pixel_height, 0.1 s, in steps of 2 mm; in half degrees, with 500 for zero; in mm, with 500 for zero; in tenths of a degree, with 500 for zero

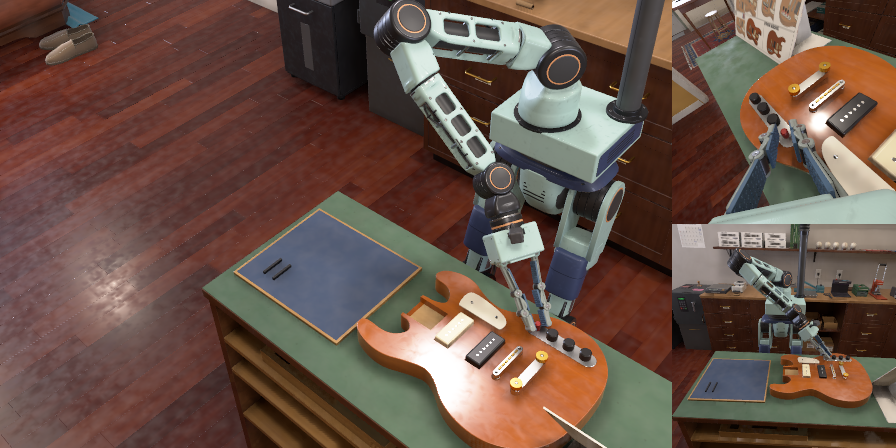R 310 1185 1005, 24 68 -69, -95 1 -32, 21. Base. Camera 2097, -5 67 74, 100 7 0

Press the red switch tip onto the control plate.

R535317456500500500506 B500500500
